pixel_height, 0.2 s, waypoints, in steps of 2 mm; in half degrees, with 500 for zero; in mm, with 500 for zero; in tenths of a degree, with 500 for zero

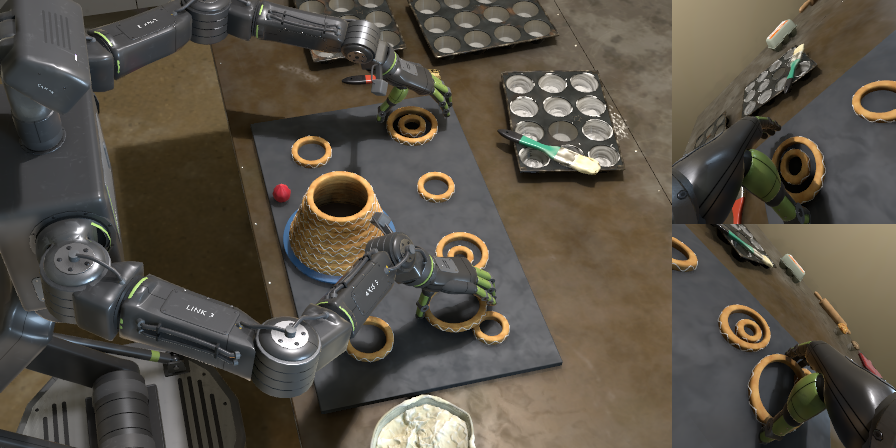R 206 1459 1022, 14 99 -5, 93 -11 34, 96, tips 15 -15 122, 21 108 123, 4 107 124, -12 104 121, -28 103 103. L 156 1439 1464, 2 100 1, -99 2 -14, 96, tips 15 20 118, 21 -114 120, 4 -115 121, -13 -115 117, -28 -112 97. Base. Camera 2288, 0 77 63, 100 0 0

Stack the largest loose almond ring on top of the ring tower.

R452300415500501500496t500502501i500497501m500501500r500496501l500497502 L412115424t500500501i500500499m500500500r500500500l500500500 B500500500
